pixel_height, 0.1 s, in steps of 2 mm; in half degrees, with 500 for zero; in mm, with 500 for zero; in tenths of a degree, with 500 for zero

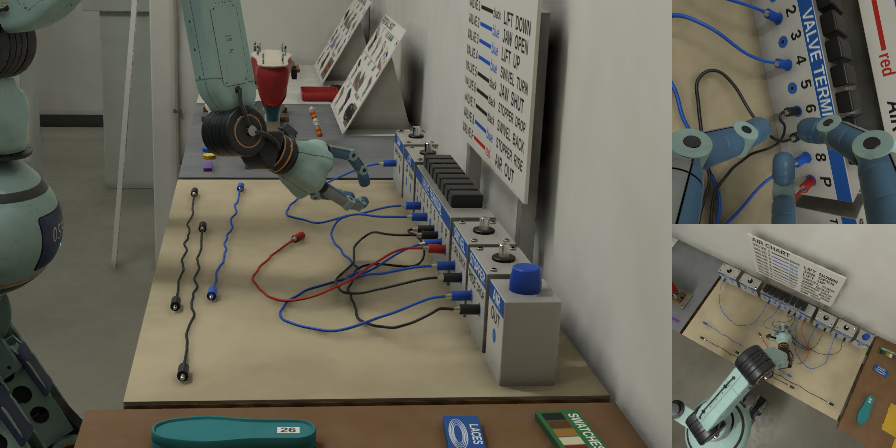R 42 446 1735, 73 47 49, 68 -47 -56, 23, tips 0 -20 147, 17 10 146, -17 10 146. Base. Camera 1344, 1 28 96, 100 -2 0

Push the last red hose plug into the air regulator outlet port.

R336189446499481504499t500500500i500500500m500500500 B500500500
